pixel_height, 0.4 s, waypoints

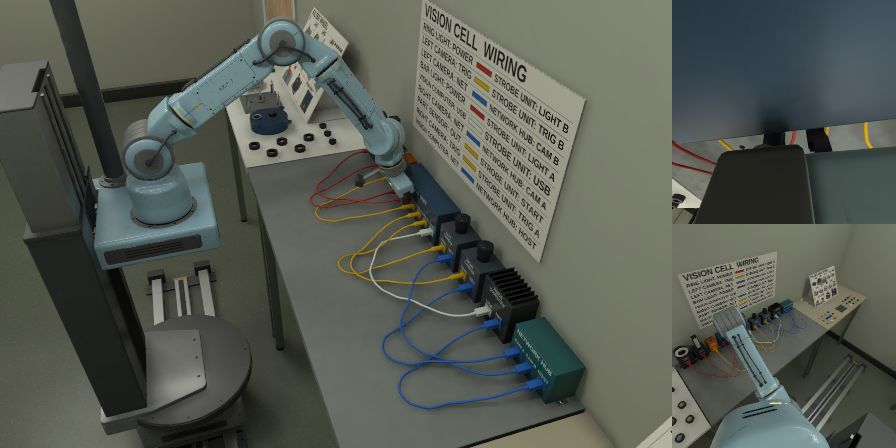R 161 823 1206, 27 96 9, 29 0 -96, 18. Base. Camera 863, -1 61 80, 100 1 0

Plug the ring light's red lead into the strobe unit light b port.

R398190056499500501501 B500500500
